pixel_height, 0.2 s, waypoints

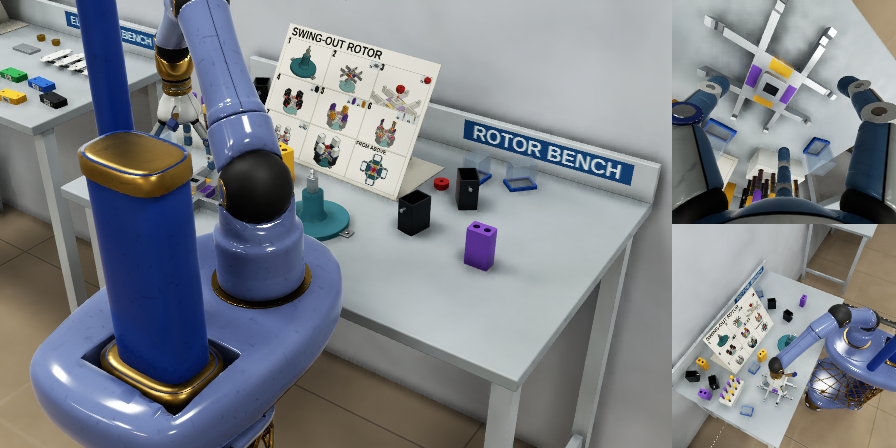R -329 853 1633, -1 100 0, -87 -1 49, 128, tips 0 -73 146, 62 36 147, -62 36 147. Base. Camera 943, 0 53 85, 100 1 0

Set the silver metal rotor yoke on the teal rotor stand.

R186169055500501500501t500500500i501500499m499500500 B500500501
